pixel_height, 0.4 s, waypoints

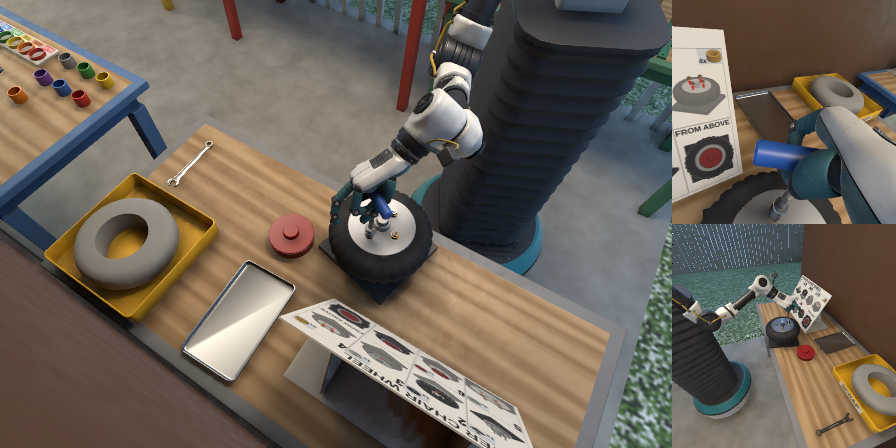R 55 674 410, -7 91 -41, -98 -14 -16, 1, tips 20 59 114, 20 45 81, 4 106 126, -5 33 55, -22 38 56. Base. Camera 887, -1 86 51, 100 1 0

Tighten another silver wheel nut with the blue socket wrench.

R365216214500535501499t502519487i499496501m500500500r500501500l500498494 B500500500
